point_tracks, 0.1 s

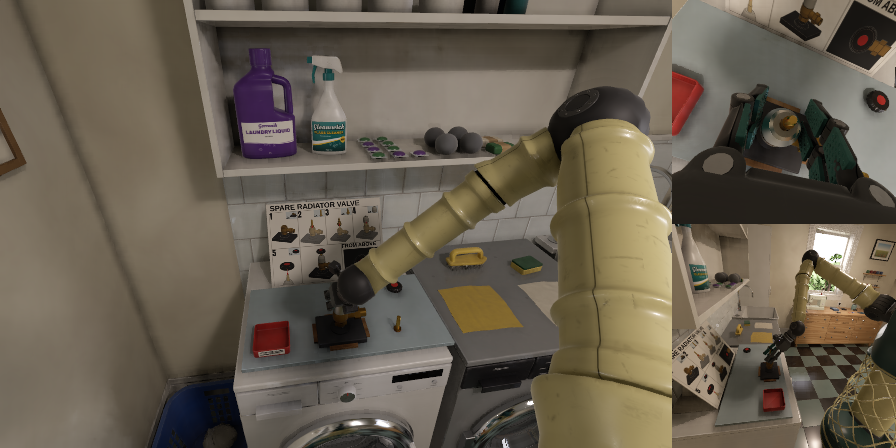R 10 213 905, -16 36 92, 97 -13 21, 48. Camera 760, 0 -87 -49
0: (346.6, 291.5, 0.794)
1: (326.9, 300.5, 0.897)
2: (350.1, 296.1, 0.912)

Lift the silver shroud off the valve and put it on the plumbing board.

0: (346.7, 291.3, 0.794)
1: (329.8, 299.8, 0.899)
2: (347.4, 296.5, 0.910)
